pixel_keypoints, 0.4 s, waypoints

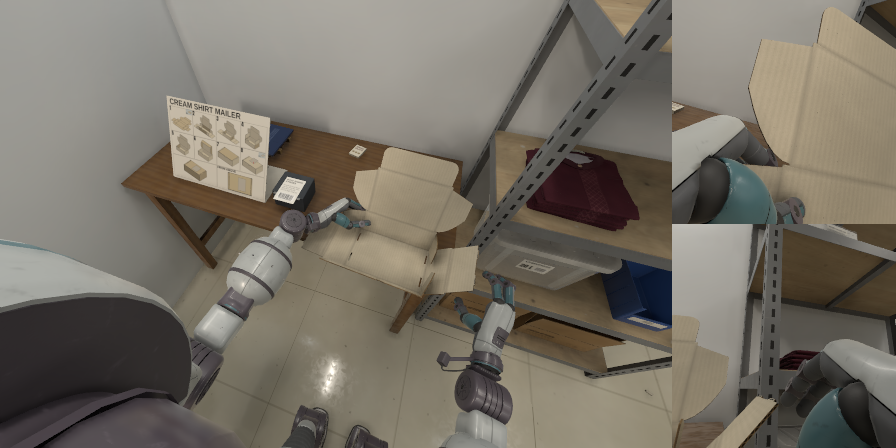R 373 179 711, 6 -40 92, 60 -72 -35, 84, tips 21 6 153, 30 110 154, 6 110 154. L 99 -2 905, 85 43 30, -34 89 -31, 0, tips 35 -59 148, 30 -78 155, 6 -65 151. Base. Camera 756, 0 -59 -80

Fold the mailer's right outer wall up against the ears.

R658647499621617501653578498t500500500i500499500m500499500 L498476503527506501530494504t498505500i500497499m500495499 B500500500
